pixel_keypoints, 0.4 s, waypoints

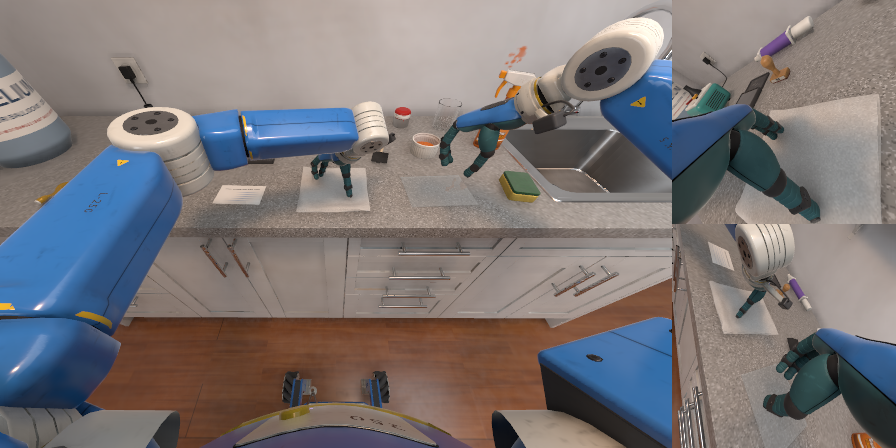R 253 -123 464, 0 66 75, -59 -61 53, 35, tips 15 22 124, 21 71 125, 4 72 125. L -7 -113 621, -1 65 76, 71 53 -46, 96, tips 15 12 123, 21 -106 124, 4 -106 125. Base. Head 0 49. Camera 1325, 0 -66 -75

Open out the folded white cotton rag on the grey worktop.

R649318501630419504610402497t500501499i500500500m500499500 L497380506512454505483426505
